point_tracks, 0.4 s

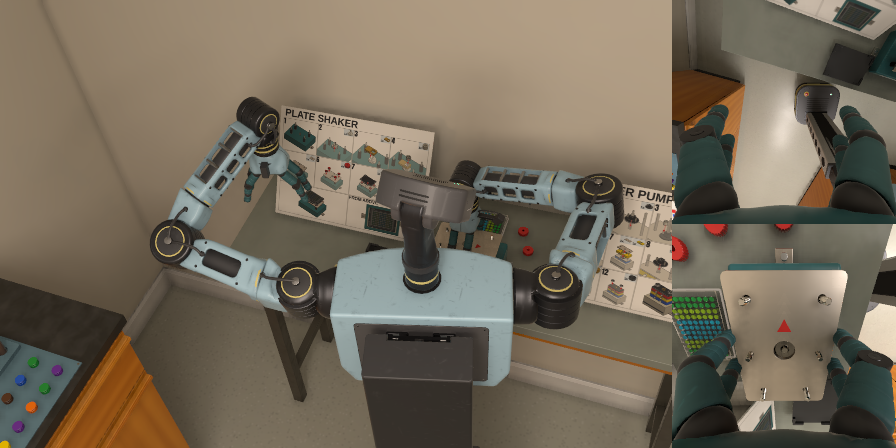R 318 46 1983, 13 66 74, -37 73 -58, 98, tips 19 -57 131, 19 57 131, -19 57 132, -19 -57 132. L -132 -73 1819, 12 66 75, 98 1 -17, 112, tips 19 66 131, 19 -66 131, -19 -66 131, -19 66 131. Base. Camera 1638, -12 -65 -75
0: (464.7, 209.0, 1.894)
1: (471.8, 224.5, 2.017)
2: (458.3, 260.1, 1.949)
3: (0.019, -0.057, 0.131)
4: (0.019, 0.057, 0.131)
5: (-0.019, 0.057, 0.132)
6: (-0.019, -0.057, 0.132)
10: (266.2, 151.7, 1.730)
11: (305.0, 190.4, 1.808)
12: (247.8, 190.2, 1.831)
13: (0.019, 0.066, 0.131)
14: (0.019, -0.066, 0.131)
15: (-0.019, -0.066, 0.131)
16: (-0.019, 0.066, 0.131)
base: (0.000, 0.000, 0.000)

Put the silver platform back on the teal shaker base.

0: (465.0, 209.7, 1.894)
1: (472.5, 223.9, 2.020)
2: (458.0, 261.8, 1.947)
3: (0.019, -0.061, 0.131)
4: (0.019, 0.062, 0.131)
5: (-0.019, 0.062, 0.132)
6: (-0.019, -0.062, 0.132)
10: (266.1, 151.7, 1.730)
11: (304.9, 190.4, 1.808)
12: (247.8, 190.3, 1.831)
